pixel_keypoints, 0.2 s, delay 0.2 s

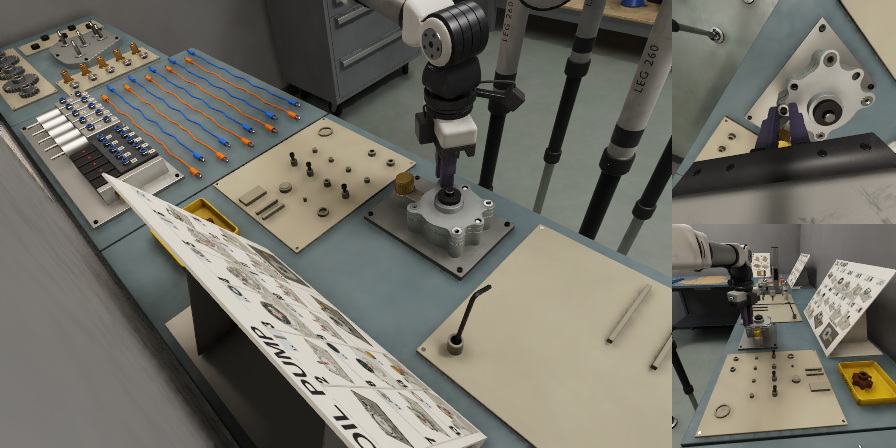R 174 -79 697, 13 69 71, 10 70 -70, 15. Base. Camera 527, -13 -69 -71

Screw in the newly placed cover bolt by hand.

R610327500597420495617430506
